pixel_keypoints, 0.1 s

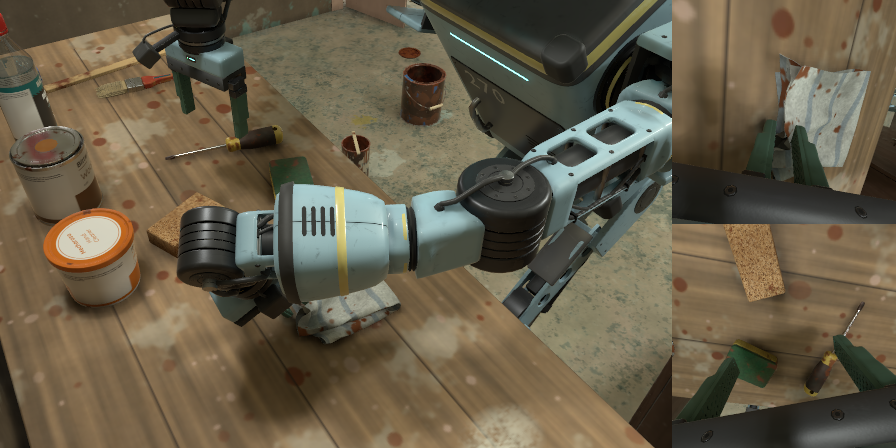R -185 -163 935, 0 72 69, -81 -41 42, 100. L -58 105 828, 35 38 86, 78 -62 -4, 18. Camera 672, 0 -73 -68

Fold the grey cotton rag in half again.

R366229500 L408565485457603488434628485
